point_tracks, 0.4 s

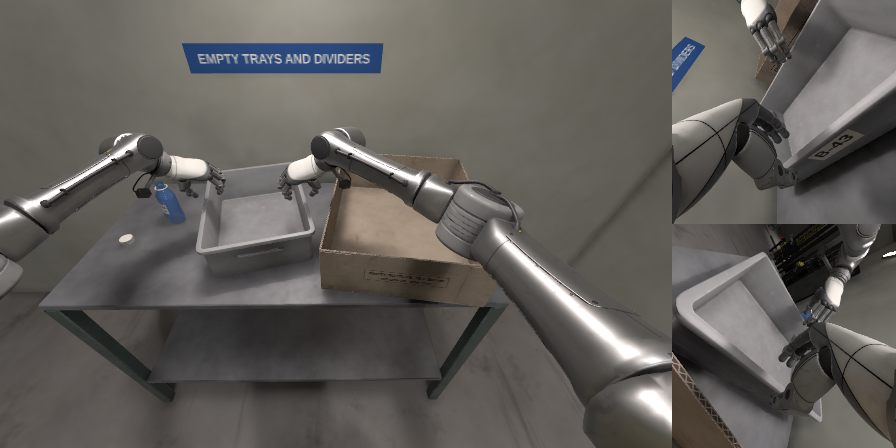R -105 -89 805, -11 40 91, -99 3 -14, 50, tips 13 18 134, 25 84 136, 6 84 135, -11 85 131. L -390 -96 810, -11 40 91, -92 30 -25, 50, tips 13 -18 134, 25 -84 136, 7 -84 135, -11 -85 131. Camera 601, 0 -75 -66
0: (299.8, 169.8, 0.696)
1: (311.7, 192.9, 0.810)
2: (288.0, 193.4, 0.800)
3: (0.013, 0.018, 0.134)
4: (0.025, 0.084, 0.136)
5: (0.006, 0.084, 0.135)
6: (-0.011, 0.085, 0.131)
10: (190.7, 167.7, 0.701)
11: (193.4, 194.4, 0.801)
12: (217.7, 188.0, 0.818)
13: (0.013, -0.018, 0.134)
14: (0.025, -0.084, 0.136)
15: (0.007, -0.084, 0.135)
16: (-0.011, -0.085, 0.131)

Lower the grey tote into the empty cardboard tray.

0: (301.9, 185.1, 0.726)
1: (311.0, 205.2, 0.840)
2: (292.1, 205.6, 0.831)
3: (0.014, 0.023, 0.134)
4: (0.025, 0.076, 0.136)
5: (0.006, 0.076, 0.135)
6: (-0.011, 0.077, 0.131)
10: (197.0, 183.1, 0.731)
11: (200.7, 206.5, 0.833)
12: (220.0, 201.2, 0.847)
13: (0.014, -0.023, 0.134)
14: (0.025, -0.076, 0.136)
15: (0.007, -0.076, 0.135)
16: (-0.011, -0.077, 0.131)
